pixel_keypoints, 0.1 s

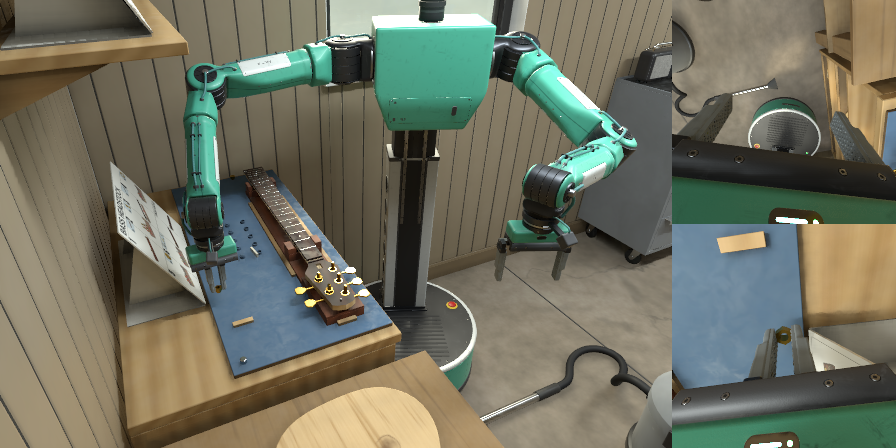R -294 152 1212, 2 85 52, -89 25 -38, 16. L 403 105 1028, 2 85 53, -100 2 1, 110. Base. Camera 833, -2 -85 -52

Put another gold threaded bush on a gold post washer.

R374528498386587496377590501 L700501500658573500720572500 B500500500
